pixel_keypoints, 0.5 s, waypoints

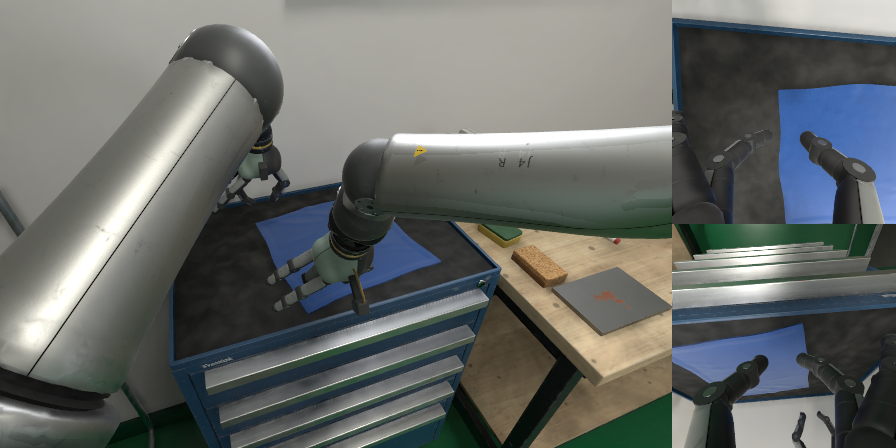R -6 99 635, -17 50 85, -93 19 -30, 32, tips 0 -27 144, 23 102 130, 0 22 146, -23 102 130. L -168 -57 828, -10 66 74, 94 -19 30, 30, tips 0 28 144, 23 -102 129, 0 -20 145, -23 -102 129. Camera 1530, 0 -79 -61

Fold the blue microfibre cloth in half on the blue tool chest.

R496551554499586547470598545t500501501i500500499m500503501r500500499 L433411548447467544423473543t500499501i500500500m500495501r500500500
